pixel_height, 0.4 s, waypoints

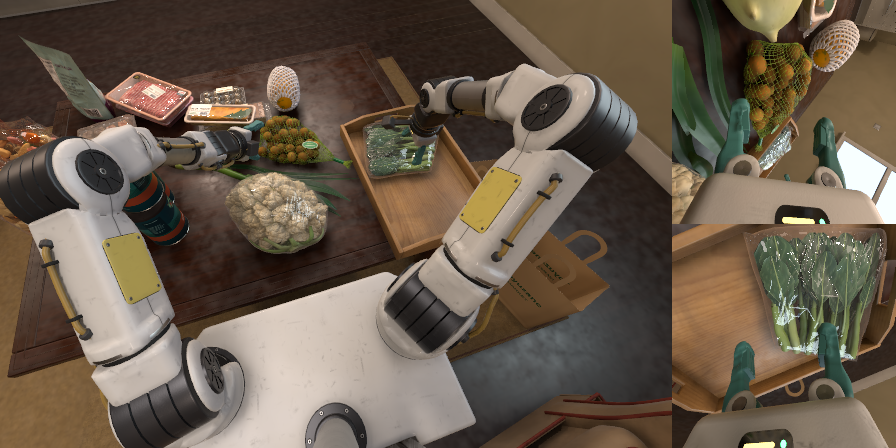R 196 598 561, -6 98 21, -24 -21 95, 72. L -214 597 582, 29 61 73, 23 -79 57, 72. Camera 728, 0 88 48, 100 0 0

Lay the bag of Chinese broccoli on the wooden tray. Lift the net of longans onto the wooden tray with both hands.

R357137131498541519493 L255140131
